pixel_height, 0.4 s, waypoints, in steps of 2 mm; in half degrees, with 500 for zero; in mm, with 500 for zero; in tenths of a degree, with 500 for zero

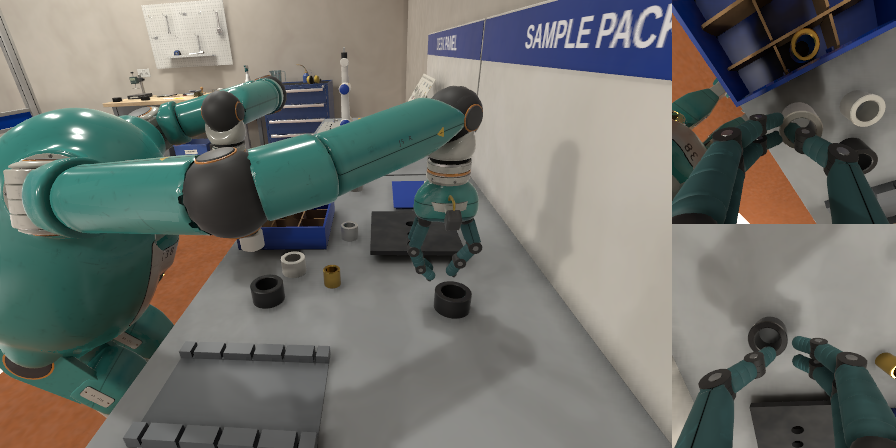R 149 317 482, 0 100 0, -100 0 10, 17, tips 0 -18 145, 12 17 147, -12 17 147. L -209 321 665, 0 100 -1, 83 0 -56, 0, tips 0 8 145, 12 -8 146, -12 -8 146. Base. Camera 1247, -2 43 90, 100 5 0

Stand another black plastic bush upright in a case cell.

R439266465500500500499t500500500i500500501m500500500 L263198479492470504500t500477486i500520489m500519490 B500500500
